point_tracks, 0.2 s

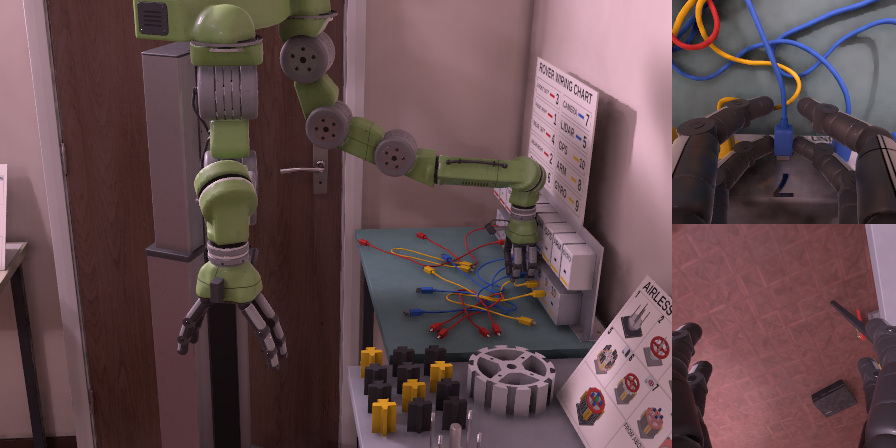R -158 190 1301, -1 93 37, 96 12 -27, 126, tips 18 -74 147, 18 74 147, -18 74 147, -18 -74 147. L 446 121 2080, 1 93 37, -8 -36 93, 17, tips 18 17 147, 18 -16 147, -18 -15 145, -18 15 145. Base. Camera 918, 1 -93 -37
0: (228.4, 276.2, 1.256)
1: (187.7, 340.2, 1.320)
2: (276.1, 355.0, 1.281)
3: (0.018, -0.074, 0.147)
4: (0.018, 0.074, 0.147)
5: (-0.018, 0.074, 0.147)
6: (-0.018, -0.074, 0.147)
10: (521.0, 227.0, 2.036)
11: (515.6, 269.4, 2.097)
12: (519.9, 275.9, 2.062)
13: (0.018, 0.017, 0.147)
14: (0.018, -0.016, 0.147)
15: (-0.018, -0.015, 0.145)
16: (-0.018, 0.015, 0.145)
base: (0.000, 0.000, 0.000)

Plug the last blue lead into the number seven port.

0: (228.2, 276.2, 1.257)
1: (187.6, 340.2, 1.320)
2: (276.0, 354.9, 1.281)
10: (521.0, 226.8, 2.035)
11: (515.4, 269.0, 2.098)
12: (520.2, 275.9, 2.060)
13: (0.018, 0.018, 0.147)
14: (0.018, -0.019, 0.147)
15: (-0.018, -0.015, 0.144)
16: (-0.018, 0.016, 0.145)
